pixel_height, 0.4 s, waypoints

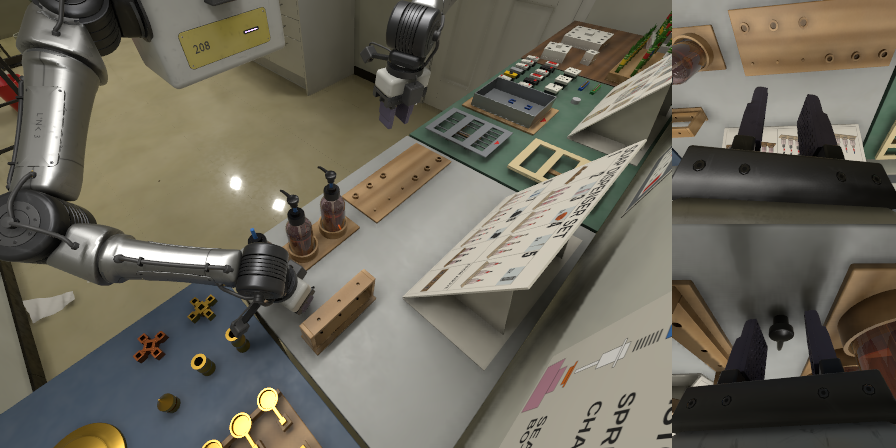R -102 582 278, 15 97 22, -82 0 57, 39. L 114 377 597, -6 100 6, 88 3 47, 32. Base. Camera 608, -3 78 63, 100 3 0

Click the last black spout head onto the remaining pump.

R295296022500500499500 L393116231 B500500500
